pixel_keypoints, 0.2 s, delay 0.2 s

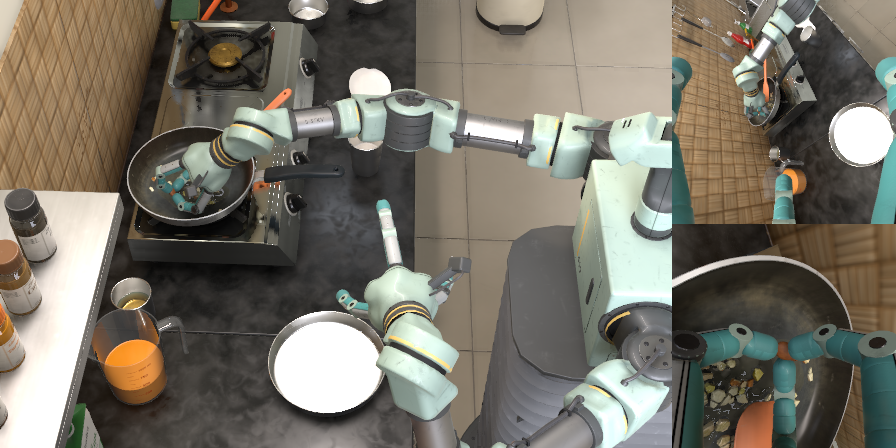R -308 -58 1883, -70 43 57, -44 -89 14, 10, tips 0 -14 131, 11 6 132, -11 7 132. L 75 53 1365, -8 -43 90, 93 30 22, 142, tips 0 82 147, 71 -41 147, -71 -41 147. Camera 2422, -2 -64 -77

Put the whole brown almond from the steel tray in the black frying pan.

R376418509339470509335456508t500501500i496499497m503499498 L566623500607582500499530500
